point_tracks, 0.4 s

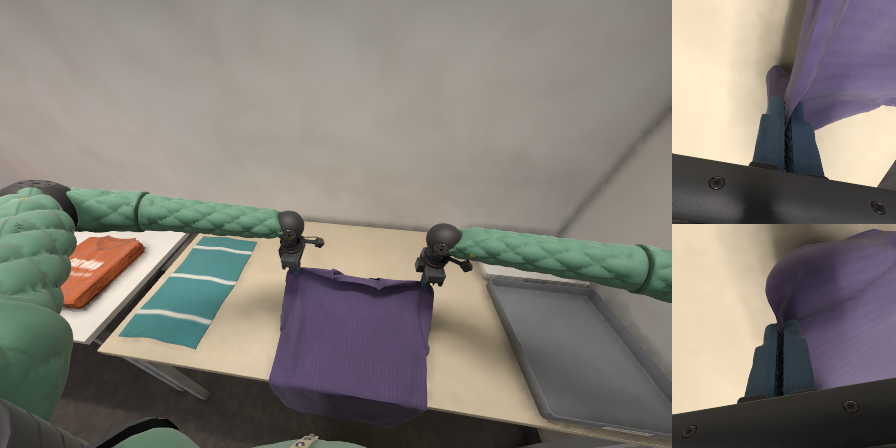R 289 198 738, 0 75 66, -13 65 -75, 3. L -135 162 778, 0 76 66, -14 65 -75, 3. Base. Camera 822, 0 -75 -66
0: (433.2, 259.7, 0.659)
1: (422.2, 280.3, 0.746)
2: (423.3, 286.2, 0.729)
10: (291.9, 245.9, 0.700)
11: (295.4, 272.4, 0.770)
12: (297.2, 267.1, 0.787)
base: (0.000, 0.000, 0.000)

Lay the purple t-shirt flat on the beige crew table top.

0: (430.2, 256.8, 0.687)
1: (419.9, 277.2, 0.774)
2: (420.9, 282.2, 0.759)
10: (294.4, 243.4, 0.727)
11: (297.7, 268.8, 0.799)
12: (299.2, 264.4, 0.814)
